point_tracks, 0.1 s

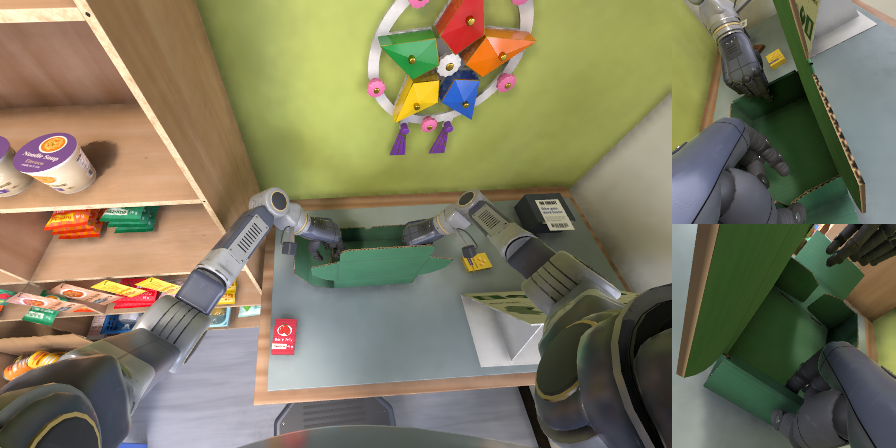R 225 87 882, 0 54 84, -100 3 -2, 0, tips 14 43 123, 16 61 125, 7 45 61, -10 43 56, -22 42 51. L -20 86 799, 6 67 74, -98 18 -9, 17, tips 15 -24 124, 15 -69 125, 6 -43 69, -10 -41 61, -22 -40 56. Base. Head -6 57. Camera 1688, 0 -54 -84
0: (420.2, 231.5, 0.780)
1: (413.9, 252.0, 0.882)
2: (407.2, 252.2, 0.881)
3: (0.014, 0.043, 0.123)
4: (0.016, 0.061, 0.125)
5: (0.007, 0.045, 0.061)
6: (-0.010, 0.043, 0.056)
7: (-0.022, 0.042, 0.051)
10: (323.9, 225.5, 0.710)
11: (321.0, 256.3, 0.798)
12: (334.4, 253.6, 0.801)
13: (0.015, -0.024, 0.124)
14: (0.015, -0.069, 0.125)
15: (0.006, -0.043, 0.069)
16: (-0.010, -0.041, 0.061)
17: (-0.022, -0.040, 0.056)
base: (0.000, 0.000, 0.000)
head: (-0.100, 0.999)

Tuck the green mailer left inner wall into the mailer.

0: (420.2, 232.3, 0.779)
1: (414.3, 252.8, 0.880)
2: (407.6, 253.0, 0.880)
3: (0.020, 0.070, 0.108)
4: (0.021, 0.034, 0.112)
5: (0.006, 0.045, 0.063)
6: (-0.010, 0.044, 0.056)
7: (-0.021, 0.041, 0.051)
10: (321.0, 222.1, 0.673)
11: (313.3, 253.2, 0.763)
12: (330.2, 248.1, 0.773)
13: (0.015, -0.017, 0.124)
14: (0.015, -0.077, 0.125)
15: (0.006, -0.043, 0.072)
16: (-0.010, -0.039, 0.063)
17: (-0.022, -0.040, 0.057)
